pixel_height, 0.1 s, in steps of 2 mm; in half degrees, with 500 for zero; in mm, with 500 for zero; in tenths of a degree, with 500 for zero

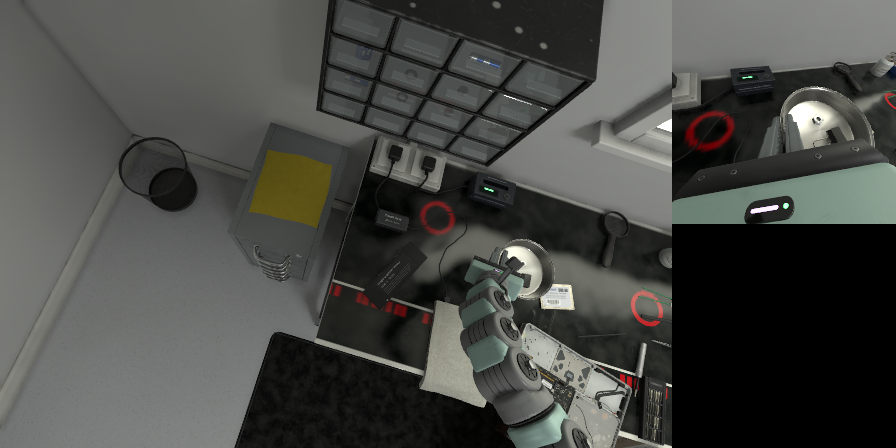R 513 842 165, 55 61 56, 83 -33 -45, 7. Base. Camera 1719, 11 96 26, 99 -12 0

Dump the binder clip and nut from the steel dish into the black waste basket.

R489252449500495499493
